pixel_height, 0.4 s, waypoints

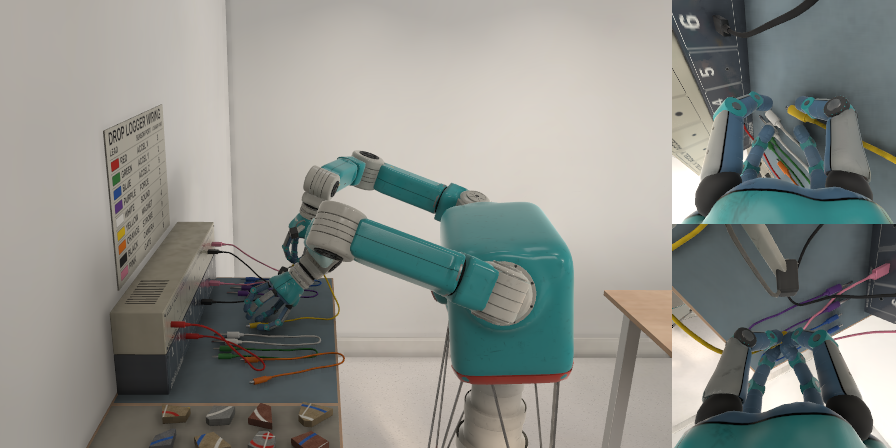R -91 543 1460, -29 95 10, -39 -22 90, 1, tips 0 -11 121, 7 0 119, 0 3 118, -13 0 123. L -174 622 1300, -74 64 -20, 25 55 80, 38, tips 0 25 123, 26 0 123, 0 -26 123, -26 0 123. Base. Camera 650, 0 29 96, 100 -2 0

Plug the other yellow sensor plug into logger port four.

R295260106500500500499t500514492i486500491m500489492r522500485 L253319021500500500501t500500500i500500500m500500500r500500500 B500500500
